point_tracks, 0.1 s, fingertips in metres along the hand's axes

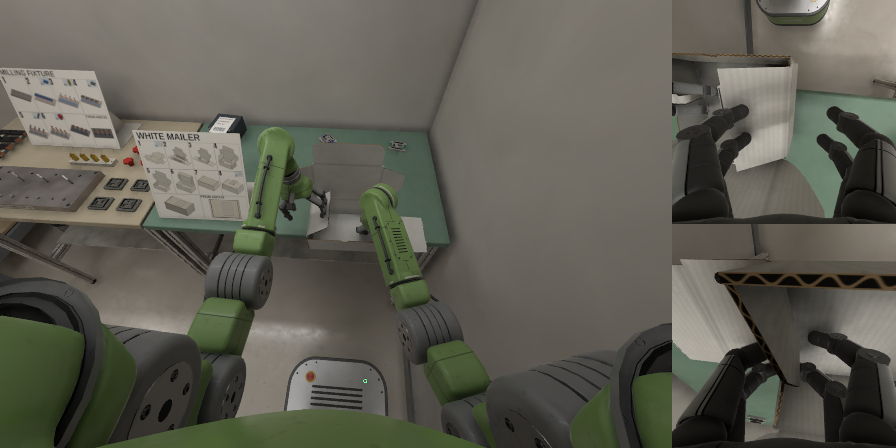R 139 12 858, 13 27 96, -99 4 12, 12, tips 19 6 140, 18 34 141, -18 7 140, -18 -8 140. L -89 -41 771, 20 55 81, -98 7 19, 87, tips 18 56 147, 18 -47 147, -18 -48 146, -18 49 147. Base. Head 4 56. Camera 1601, 0 -56 -83
0: (375.9, 216.4, 0.744)
1: (379.5, 226.2, 0.856)
2: (370.2, 226.6, 0.860)
3 thumb: (0.019, 0.006, 0.140)
4 index: (0.018, 0.034, 0.141)
5 middle: (-0.018, 0.007, 0.140)
6 ring: (-0.018, -0.008, 0.140)
10: (293.7, 183.9, 0.674)
11: (290.3, 211.4, 0.781)
12: (323.1, 208.5, 0.761)
13 thumb: (0.018, 0.056, 0.147)
14 index: (0.018, -0.047, 0.147)
15 middle: (-0.018, -0.048, 0.146)
16 ring: (-0.018, 0.049, 0.147)
base: (0.000, 0.000, 0.000)
head: (0.069, 0.979)

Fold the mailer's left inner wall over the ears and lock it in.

0: (375.6, 219.1, 0.753)
1: (380.7, 228.8, 0.865)
2: (369.6, 229.3, 0.870)
3 thumb: (0.019, 0.005, 0.140)
4 index: (0.018, 0.040, 0.144)
5 middle: (-0.018, 0.002, 0.138)
6 ring: (-0.018, -0.002, 0.138)
10: (301.1, 190.7, 0.698)
11: (299.4, 216.6, 0.804)
12: (328.0, 213.7, 0.784)
13 thumb: (0.019, 0.048, 0.147)
14 index: (0.018, -0.042, 0.147)
15 middle: (-0.018, -0.043, 0.146)
16 ring: (-0.018, 0.044, 0.147)
head: (0.068, 0.978)
